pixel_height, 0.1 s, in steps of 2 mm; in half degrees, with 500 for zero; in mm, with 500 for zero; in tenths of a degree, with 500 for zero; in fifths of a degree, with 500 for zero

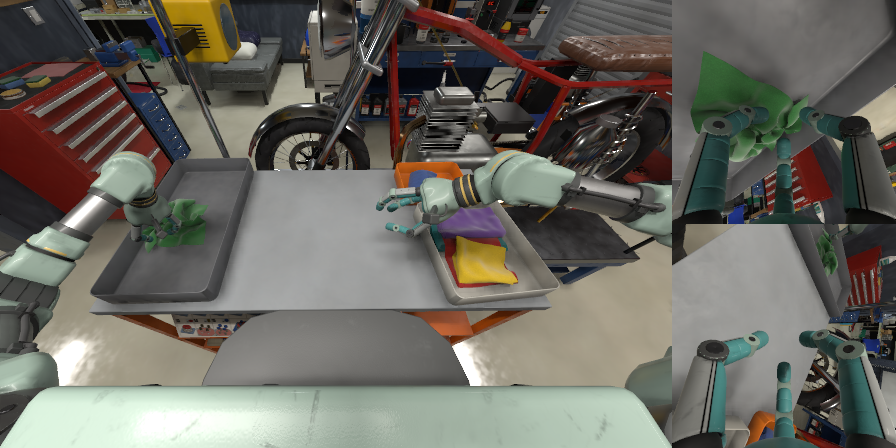R 125 400 343, -73 65 22, -15 -47 87, 41, tips 0 -29 147, 24 14 147, -25 14 147. L -520 528 385, -37 93 5, -31 -7 -95, 41, tips 0 29 147, 25 -14 147, -24 -14 147. Base. Head 0 52. Camera 1491, 0 79 61, 100 0 0

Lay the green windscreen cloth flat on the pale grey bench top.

R388212545500500500499t500500500i500500500m500500500 L162228481508479490499t500500500i500500500m500500500 B500500500 E500500
